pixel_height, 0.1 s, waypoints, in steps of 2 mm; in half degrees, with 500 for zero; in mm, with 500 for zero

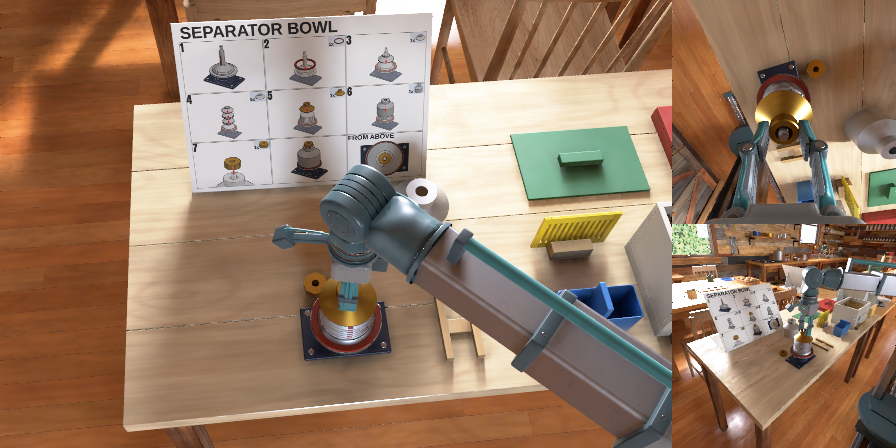R 44 980 467, 0 100 0, 12 0 99, 37. Camera 1942, 2 86 50, 100 -2 0

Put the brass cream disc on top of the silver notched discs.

R349291474500500500465
